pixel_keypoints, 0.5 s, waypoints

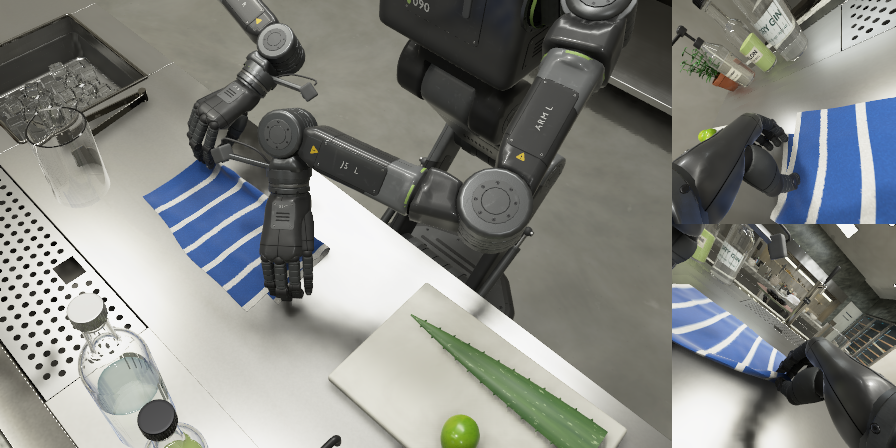R -213 -113 1162, -32 80 51, -64 21 -74, 0, tips 16 44 122, 21 57 125, 4 56 125, -13 53 122, -28 55 109. L -76 76 1027, 11 65 75, 15 -76 64, 51, tips 15 -14 124, 21 -80 125, 4 -80 125, -12 -80 122, -28 -83 110. Camera 862, 0 -63 -78

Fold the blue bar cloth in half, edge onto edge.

R394310500383401502372404498t501508497i499493498m500498500r500500500l500500500 L440494506462541507445603501t500507500i500493500m500497500r500496500l500496500
